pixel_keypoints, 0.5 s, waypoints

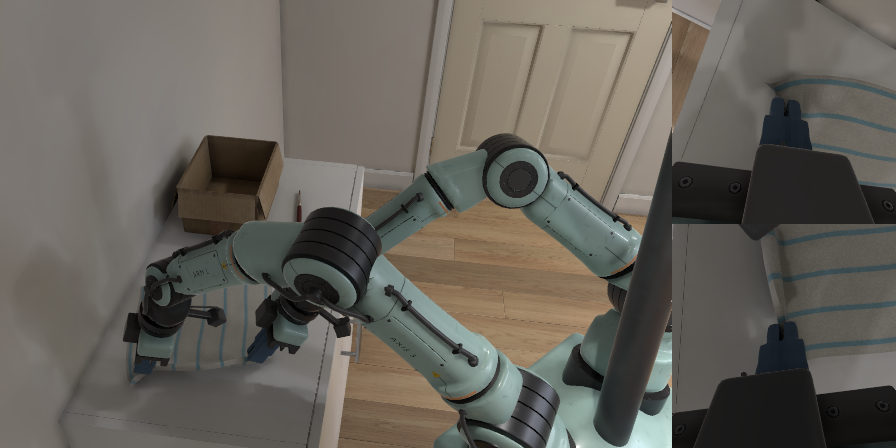R -132 218 1018, -53 67 51, -13 -67 73, 2. L -316 231 994, -39 68 62, -13 -70 70, 2. Camera 877, 3 -76 -64

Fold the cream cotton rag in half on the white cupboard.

R453538564419613552418597556 L328563550312612551311632550
